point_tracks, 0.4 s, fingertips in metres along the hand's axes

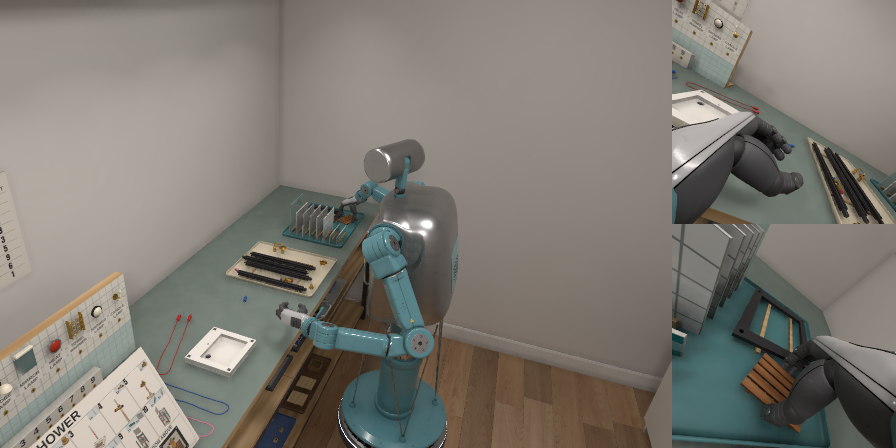R 60 -29 2487, -6 89 45, -75 -34 57, 57, tips 15 13 125, 21 85 126, 4 86 125. L -145 278 1663, -6 -21 98, 100 3 6, 31, tips 15 -23 125, 21 -70 125, 4 -70 125. Base. Camera 1125, 6 -89 -46
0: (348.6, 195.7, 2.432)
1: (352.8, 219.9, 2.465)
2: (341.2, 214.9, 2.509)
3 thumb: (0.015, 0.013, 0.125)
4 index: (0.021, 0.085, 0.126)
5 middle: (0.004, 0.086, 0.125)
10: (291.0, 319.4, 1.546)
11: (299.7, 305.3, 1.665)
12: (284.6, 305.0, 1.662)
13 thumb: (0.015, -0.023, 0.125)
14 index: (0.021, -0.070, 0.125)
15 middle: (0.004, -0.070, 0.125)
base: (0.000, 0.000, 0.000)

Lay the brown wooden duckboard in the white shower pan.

0: (348.8, 196.2, 2.433)
1: (354.0, 220.8, 2.462)
2: (340.4, 214.9, 2.513)
3 thumb: (0.014, 0.003, 0.124)
4 index: (0.021, 0.088, 0.125)
5 middle: (0.004, 0.088, 0.125)
13 thumb: (0.016, -0.023, 0.125)
15 middle: (0.004, -0.069, 0.125)
